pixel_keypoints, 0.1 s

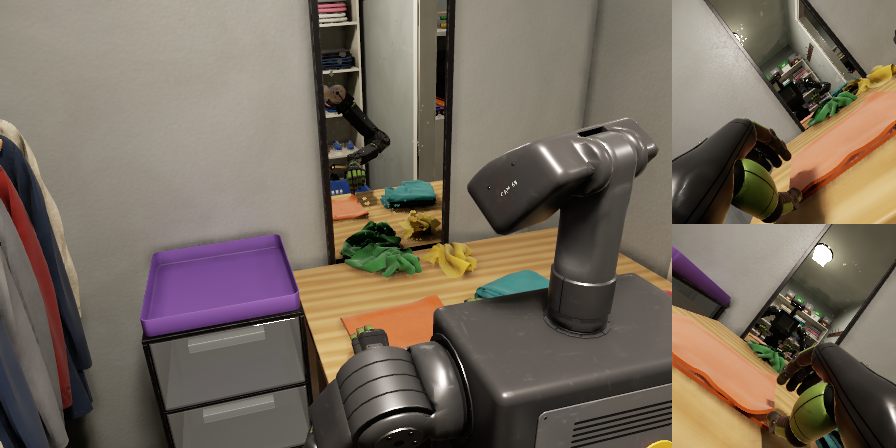R 317 246 1235, -28 40 87, -35 -89 30, 34, tips 15 23 124, 21 71 125, 4 71 125, -13 72 121, -28 73 109. L 89 291 1165, -4 36 93, 12 93 -35, 34, tips 15 -23 124, 21 -72 125, 4 -71 125, -13 -72 122, -28 -74 109. Base. Camera 1580, -6 -92 -40

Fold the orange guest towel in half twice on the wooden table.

R657624493636661492625625494t500500500i500500500m500500500r500500500l500500500 L544670491539703490536662493t500500500i500500500m500500500r500500500l500500500
